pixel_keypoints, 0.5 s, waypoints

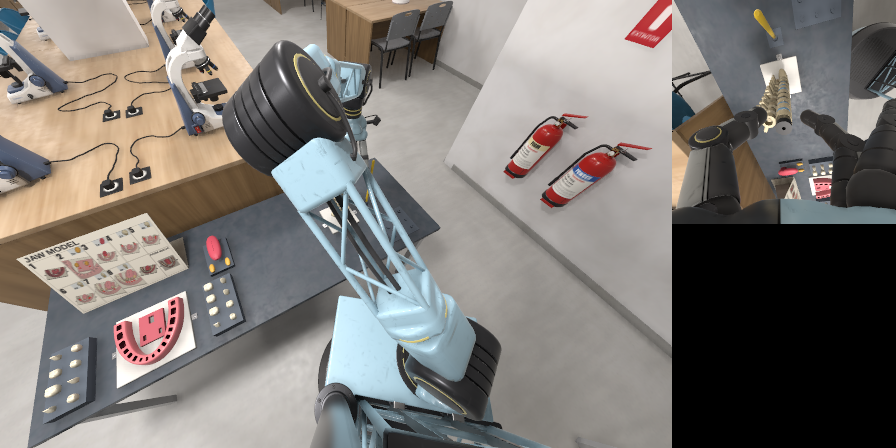R 52 -257 864, 0 54 84, 22 82 -53, 45, tips 0 -35 176, 30 125 157, 0 33 178, -30 124 157. Camera 998, 0 -54 -84

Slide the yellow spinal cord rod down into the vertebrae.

R539355587530390569542400580t500500500i500499501m500500500r500500500
